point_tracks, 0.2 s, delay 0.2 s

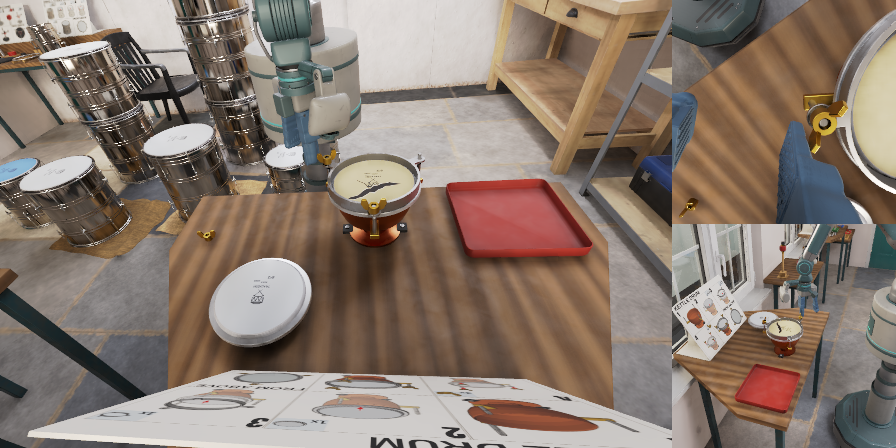R -51 -138 644, 11 74 66, 58 49 -65, 65. Base. Camera 476, -10 -74 -66
0: (299.0, 95.9, 0.565)
1: (299.3, 148.2, 0.672)
2: (321.4, 163.0, 0.617)
base: (0.000, 0.000, 0.000)

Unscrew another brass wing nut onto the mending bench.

0: (312.9, 98.9, 0.544)
1: (310.8, 152.5, 0.651)
2: (334.6, 168.2, 0.596)
